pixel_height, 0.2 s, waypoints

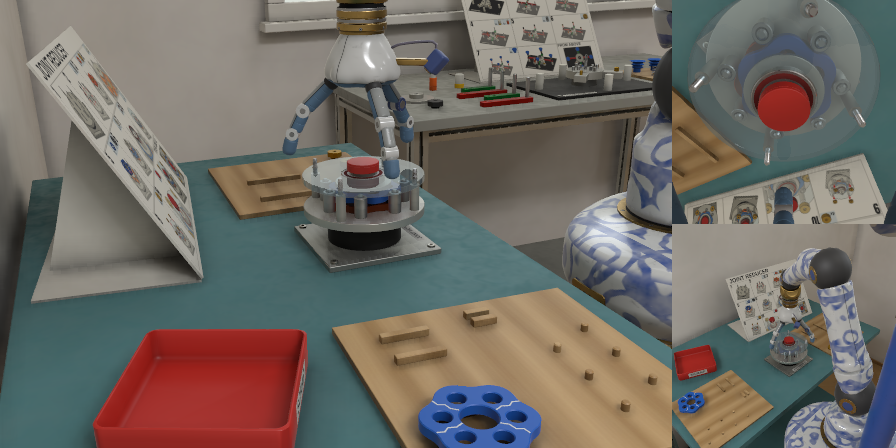R 26 240 873, -1 100 0, -66 -1 -75, 142, tips 0 -94 139, 82 47 139, -82 47 139. Base. Camera 361, -1 36 93, 100 3 0

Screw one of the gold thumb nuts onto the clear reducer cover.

R361153121500500500500t500500501i501500499m501500501
